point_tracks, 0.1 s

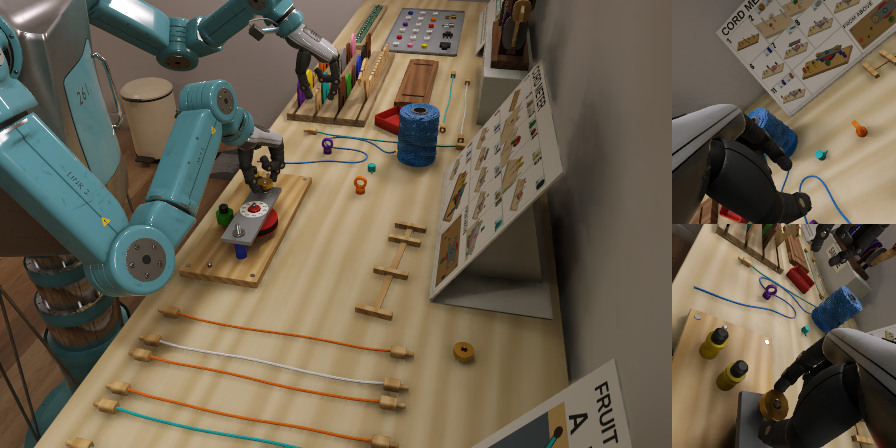R -134 -82 1056, 1 81 59, 70 -43 57, 19, tips 12 23 124, 18 68 126, 6 44 69. L -33 -272 1165, 1 81 59, -99 -6 11, 17, tips 15 -25 124, 15 -69 126, 7 -44 74. Base. Camera 643, -1 -81 -59
0: (258.0, 121.1, 0.985)
1: (256.0, 183.3, 1.045)
2: (271.8, 175.4, 1.067)
3: (0.012, 0.023, 0.124)
4: (0.018, 0.068, 0.126)
5: (0.006, 0.044, 0.069)
10: (317.4, 34.2, 1.094)
11: (310.3, 92.0, 1.167)
12: (327.9, 92.7, 1.163)
13: (0.015, -0.025, 0.124)
14: (0.015, -0.069, 0.126)
15: (0.007, -0.044, 0.074)
base: (0.000, 0.000, 0.000)

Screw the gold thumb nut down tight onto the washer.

0: (258.0, 121.1, 0.985)
1: (257.7, 182.4, 1.047)
2: (270.1, 176.2, 1.065)
3: (-0.003, 0.030, 0.124)
4: (0.032, 0.061, 0.126)
5: (0.006, 0.044, 0.068)
10: (317.4, 34.2, 1.094)
11: (310.5, 92.0, 1.167)
12: (327.8, 92.7, 1.163)
13: (0.016, -0.025, 0.124)
